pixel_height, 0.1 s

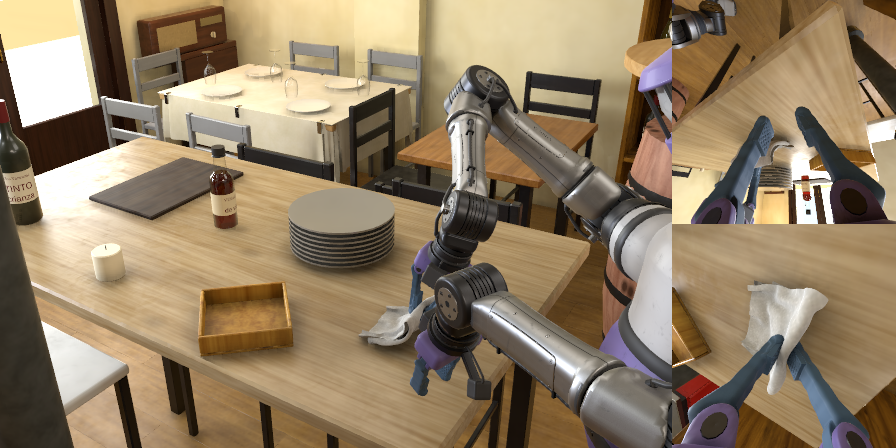R 128 650 984, -31 93 19, 79 36 -49, 2. L 122 642 797, -15 91 39, -82 11 -56, 30. Camera 711, -1 44 90, 100 3 0

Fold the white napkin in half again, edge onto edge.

R430322040503500504498 L431375069
